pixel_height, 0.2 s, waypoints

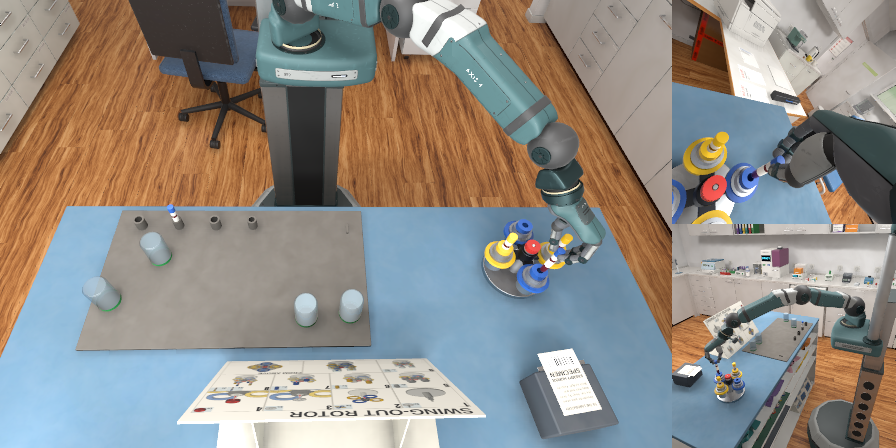R 473 661 400, 2 100 -5, 69 -5 -72, 7, tips 15 33 124, 22 57 125, 4 54 126. Base. Camera 862, 3 83 56, 100 -4 0

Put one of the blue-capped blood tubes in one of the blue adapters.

R556254182500500500493t500508498i499494498m500497498 B500500500
